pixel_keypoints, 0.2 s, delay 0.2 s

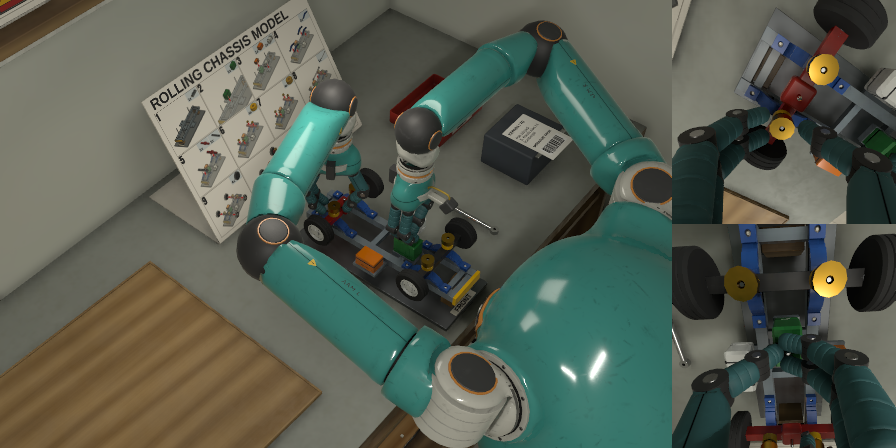R 128 14 1615, 1 67 74, -62 59 -52, 0, tips 0 -9 144, 12 3 143, -12 4 143. L -2 -35 1651, 1 67 74, 99 11 -11, 25, tips 0 22 145, 12 -21 146, -12 -21 147. Base. Camera 1315, -1 -67 -74

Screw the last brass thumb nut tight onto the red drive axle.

R576443503575511502568521502t500506498i500502501m500502501 L497395500504469501492468499t500471490i500520495m500510500 B500500500
